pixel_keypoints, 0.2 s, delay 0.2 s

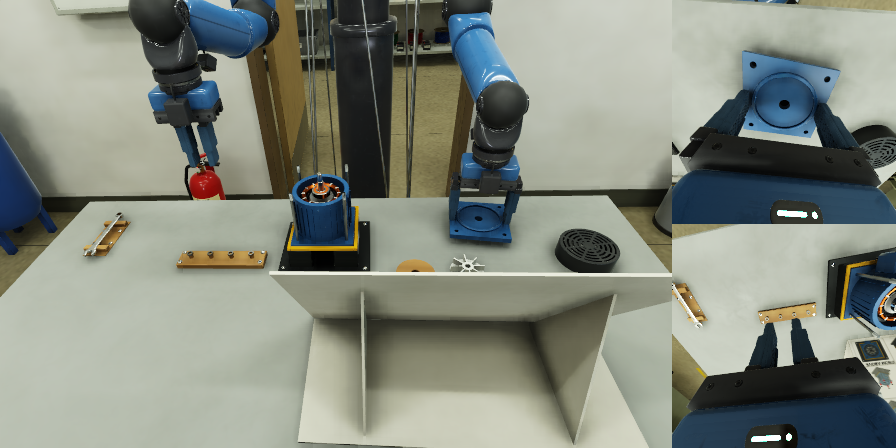R -229 -116 682, 6 78 63, 100 -2 -7, 23. L 284 -21 782, 6 78 63, 98 8 -20, 92. Camera 525, -6 -78 -63

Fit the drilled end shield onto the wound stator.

L652406502669487502614482501
